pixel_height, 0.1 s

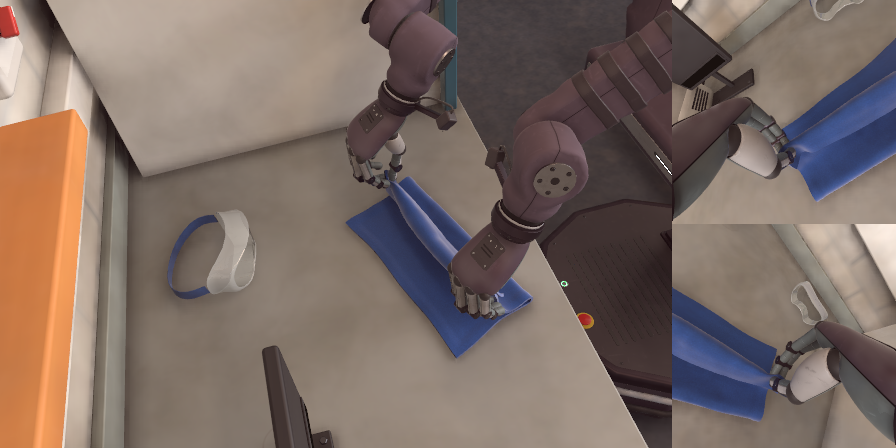R -27 777 749, 8 98 17, -92 14 -37, 0, tips 18 33 140, 23 47 142, 9 46 142, -13 43 136, -27 45 121. L 107 789 511, 17 98 9, 88 -20 43, 0, tips 18 -41 137, 16 -56 141, 3 -48 139, -12 -46 136, -27 -48 121. Camera 865, -11 76 64, 99 14 0

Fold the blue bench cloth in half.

R382184070505501502500t502542479i494474485m496485491r500500500l500500500 L482296064501498498500t502469483i503526488m501508495r500500500l500500500
